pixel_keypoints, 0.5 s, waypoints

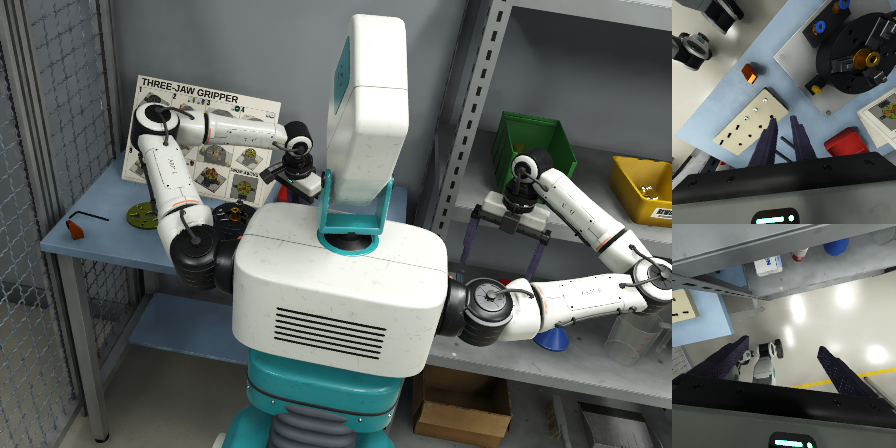R 349 95 1297, -12 81 58, 87 36 -32, 128. L -91 -7 1480, -2 69 72, -73 -50 46, 24. Base. Camera 969, 12 -81 -58

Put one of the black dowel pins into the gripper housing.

R673497500625544500690583500 L507473504498524497506539490 B500500500
